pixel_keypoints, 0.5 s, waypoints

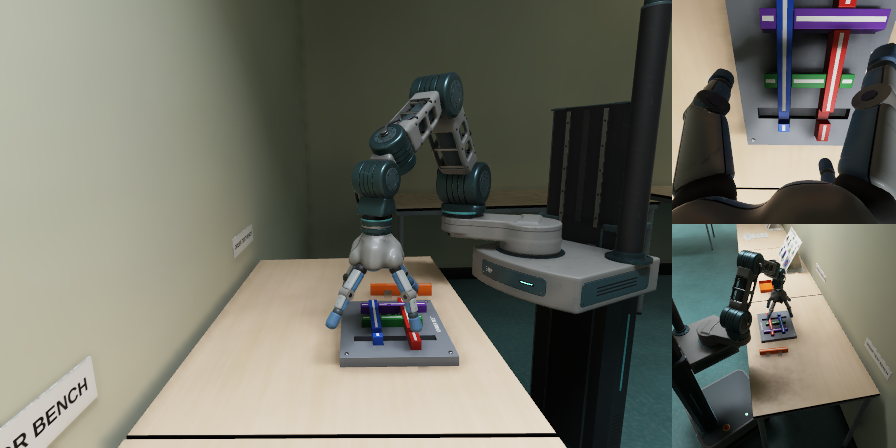R 82 171 799, 3 98 20, 69 13 -71, 160, tips 0 -93 158, 123 0 139, 0 93 158, -123 0 139. Base. Camera 409, -3 -98 -20

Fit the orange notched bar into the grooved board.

R553492553523562529569591553t500524500i501500500m500477500r498500499 B500500500
